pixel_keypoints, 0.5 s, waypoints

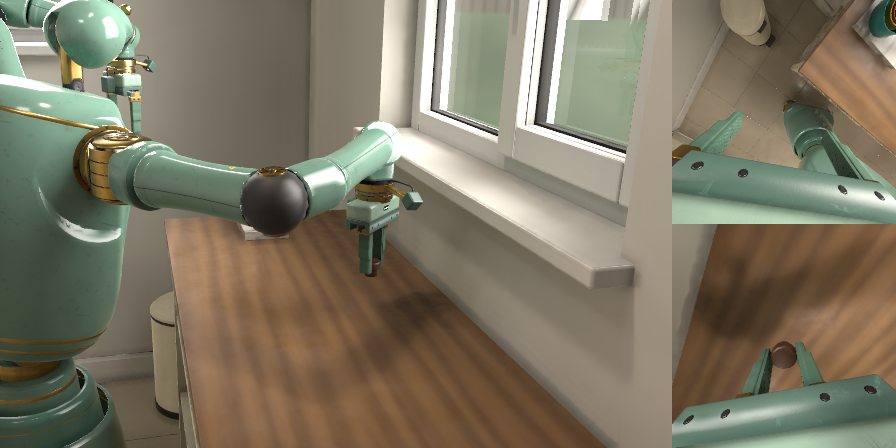R 63 70 1245, -2 95 30, -52 24 -82, 32. L -507 -241 1684, -3 95 30, 65 25 -72, 110. Base. Camera 541, 3 -95 -30

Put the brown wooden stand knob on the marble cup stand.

R501423576499509573499519576 L286274500 B500500500
